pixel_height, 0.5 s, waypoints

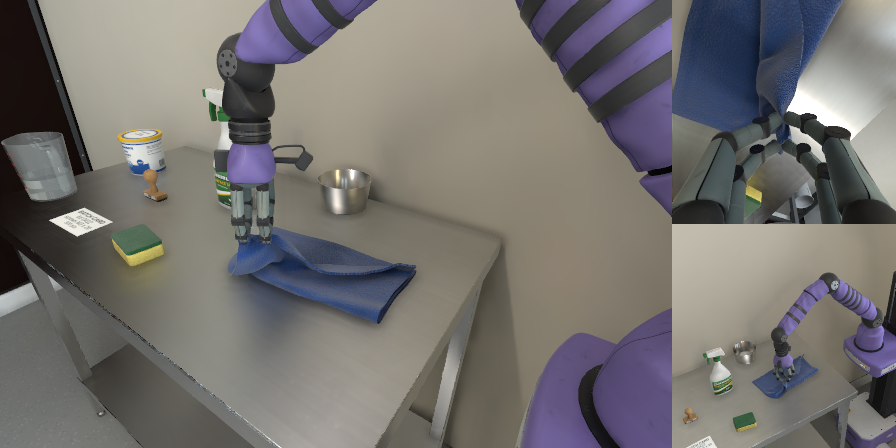R -126 301 511, -3 99 -11, 5 -10 -99, 0, tips 18 -9 145, 18 7 146, -18 4 146, -18 -12 145. Camera 398, 0 48 88, 100 -1 0

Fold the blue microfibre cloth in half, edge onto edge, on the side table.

R264211094489536500499t501530481i500456465m500457463r500544469
